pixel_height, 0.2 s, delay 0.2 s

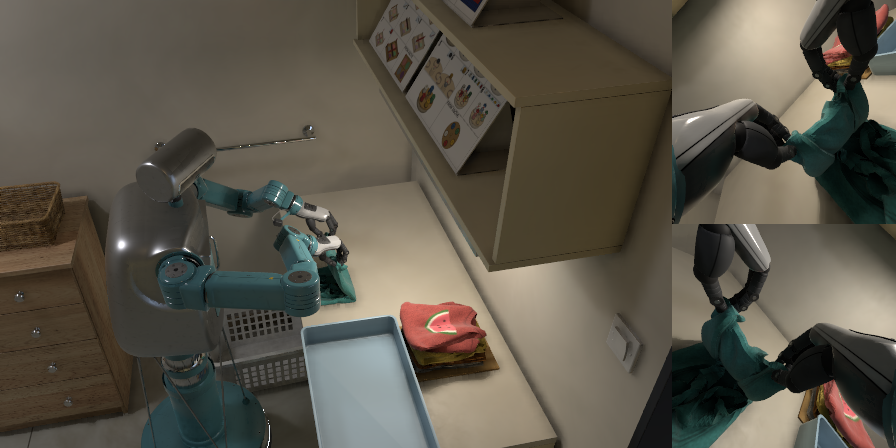R -39 1219 1435, 24 96 13, 84 -27 47, 1, tips 17 41 123, 22 58 125, 4 57 125. L -70 1218 1564, 27 96 0, -96 27 2, 2, tips 17 -42 122, 22 -59 125, 5 -59 125. Base. Camera 1378, -2 60 80, 100 3 0

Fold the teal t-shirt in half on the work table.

R335262157500500500499t500513495i499488495m500495498 L326236159500500500498t500487495i499511496m500505498 B501500500
